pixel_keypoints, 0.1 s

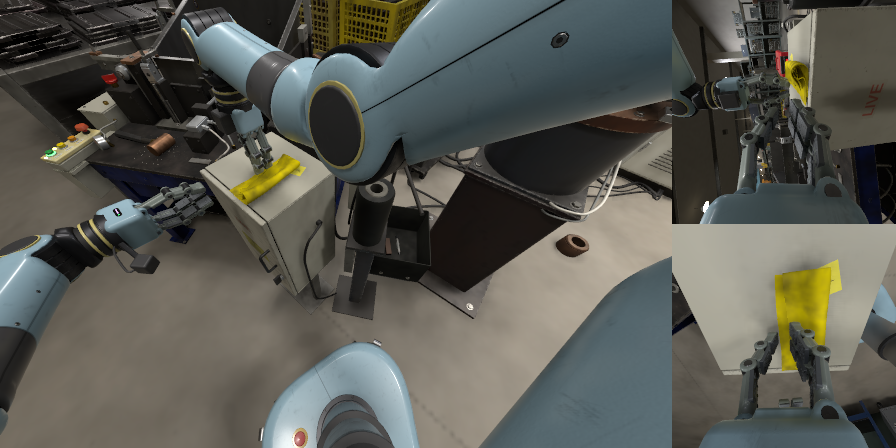R -178 -138 521, 1 58 81, 74 54 -40, 16. L -265 -61 441, 69 -52 51, -15 59 79, 15. Camera 1194, 0 -58 -82

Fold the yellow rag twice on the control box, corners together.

R403331504416403503426413504 L296500500
